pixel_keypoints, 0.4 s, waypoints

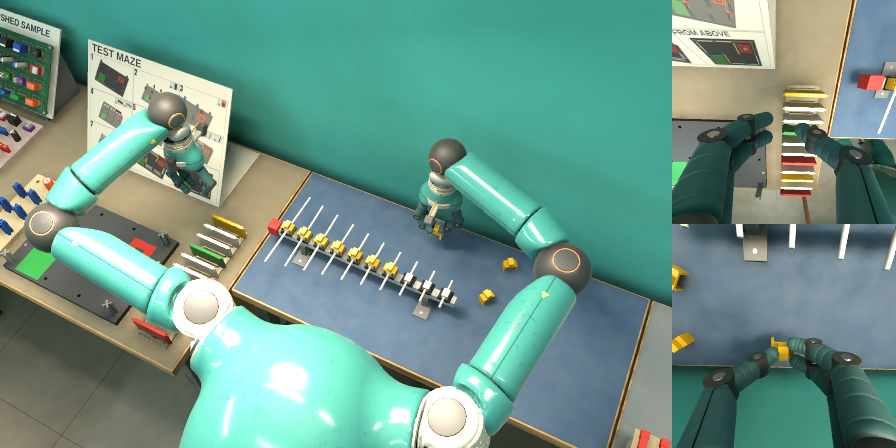R 222 5 1421, 4 56 83, -92 -30 25, 9, tips 0 -14 145, 12 11 145, -12 13 147. L -305 -79 1411, 5 57 82, 87 37 -31, 24, tips 0 21 146, 12 -20 147, -12 -20 147. Base. Camera 1262, -5 -57 -82

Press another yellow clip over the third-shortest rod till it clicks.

R583486437584539441575534440t500509496i500496498m500491496 L347391500367449500353441499t500501500i500501500m500500500 B500500500
